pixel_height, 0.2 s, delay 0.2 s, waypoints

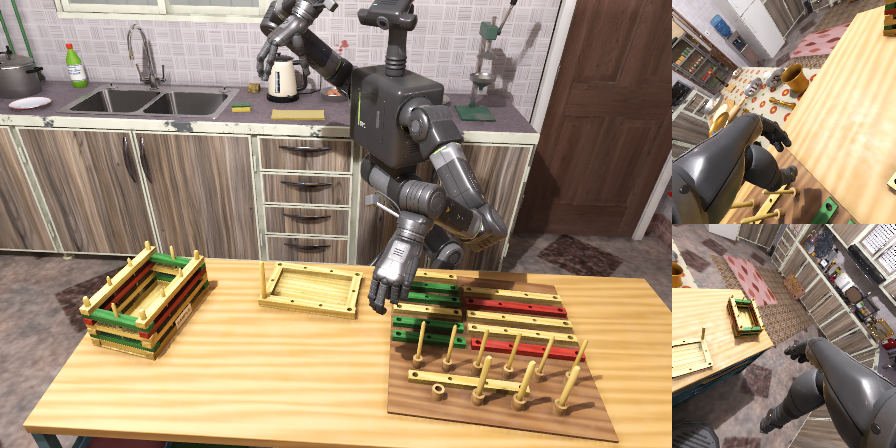R -124 304 1197, 0 100 0, -89 0 -46, 96, tips 15 -12 123, 21 106 124, 4 106 125, -13 107 122, -28 104 102. L 111 632 700, -1 100 -1, 51 1 86, 29, tips 15 -25 124, 24 -69 126, 6 -69 125, -10 -40 66, -21 -39 59. Base. Camera 806, 1 54 84, 100 -2 0

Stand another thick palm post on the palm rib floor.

R285073503500500500500 L443324174500471499501t500500500r500500499l500500500 B500500500
